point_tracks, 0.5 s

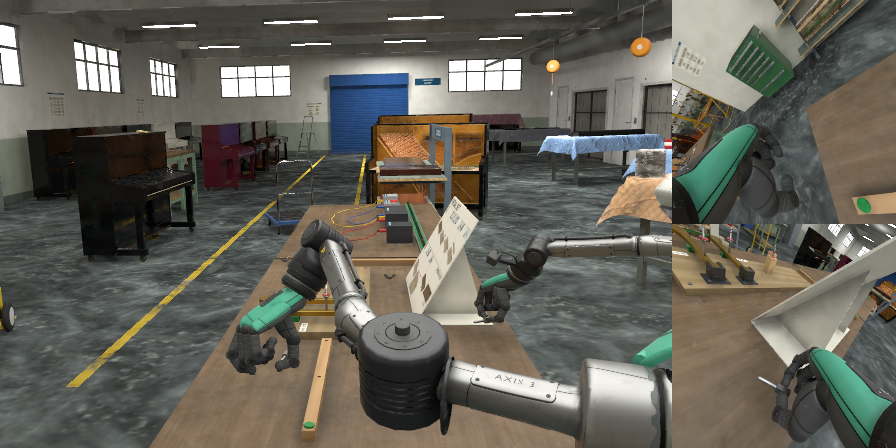R 361 232 1424, -13 98 12, -38 -16 91, 2, tips 18 34 107, 20 57 109, 7 44 66, -10 42 58, -22 41 53. L -106 231 920, 7 100 1, 97 -7 22, 16, tips 17 -25 106, 17 -68 107, 6 -44 74, -10 -40 66, -22 -39 60. Base. Camera 1376, -2 -98 -18
0: (496.2, 271.6, 1.410)
1: (490.8, 322.6, 1.414)
2: (485.2, 319.8, 1.434)
3: (0.018, 0.034, 0.107)
4: (0.020, 0.057, 0.109)
5: (0.007, 0.044, 0.066)
6: (-0.010, 0.042, 0.058)
7: (-0.022, 0.041, 0.053)
10: (260.1, 296.3, 0.920)
11: (277.1, 373.4, 0.924)
12: (253.6, 376.3, 0.916)
13: (0.017, -0.025, 0.106)
14: (0.017, -0.068, 0.107)
15: (0.006, -0.044, 0.074)
16: (-0.010, -0.040, 0.066)
17: (-0.022, -0.039, 0.060)
base: (0.000, 0.000, 0.000)

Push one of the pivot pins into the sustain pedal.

0: (496.1, 271.7, 1.411)
1: (490.6, 322.7, 1.415)
2: (485.3, 320.0, 1.434)
3: (0.018, 0.045, 0.101)
4: (0.021, 0.046, 0.102)
5: (0.007, 0.045, 0.064)
6: (-0.010, 0.043, 0.057)
7: (-0.021, 0.042, 0.051)
10: (260.1, 296.3, 0.919)
11: (277.1, 373.4, 0.924)
12: (253.5, 376.3, 0.916)
13: (0.017, -0.025, 0.107)
14: (0.017, -0.069, 0.107)
15: (0.006, -0.044, 0.075)
16: (-0.010, -0.041, 0.066)
17: (-0.021, -0.039, 0.060)
base: (0.002, 0.012, -0.014)
